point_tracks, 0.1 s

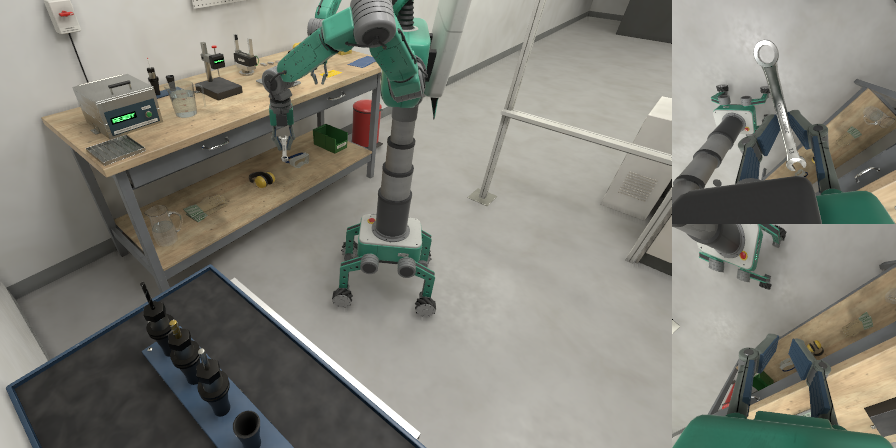R -74 -636 1750, -1 78 63, -100 -1 0, 17. L -169 -254 1280, -1 78 63, -99 7 -10, 14. Base. Camera 1694, 1 -78 -63
0: (318.0, 52.2, 1.675)
1: (322.6, 80.5, 1.750)
2: (314.4, 80.4, 1.750)
10: (280.2, 109.9, 1.205)
11: (277.9, 145.4, 1.279)
12: (288.4, 144.9, 1.282)
base: (0.000, 0.000, 0.000)

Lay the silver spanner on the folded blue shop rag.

0: (318.2, 52.1, 1.674)
1: (322.8, 80.4, 1.750)
2: (314.5, 80.3, 1.750)
10: (280.5, 109.8, 1.204)
11: (280.3, 145.2, 1.279)
12: (286.4, 144.9, 1.281)
base: (-0.001, -0.066, -0.050)
